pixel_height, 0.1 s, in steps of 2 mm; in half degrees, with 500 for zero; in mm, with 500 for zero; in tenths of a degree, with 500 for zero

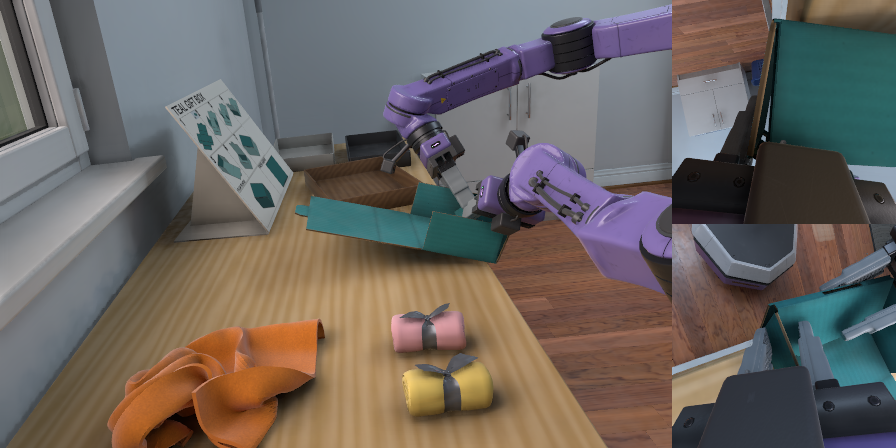R 198 344 958, 40 78 -48, -9 -48 -87, 30. L 210 349 877, -21 55 81, -93 -37 1, 45. Base. Camera 1172, -4 35 93, 99 11 0

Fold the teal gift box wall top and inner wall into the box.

R465201413500500500499 L483219411501499500495 B500500500
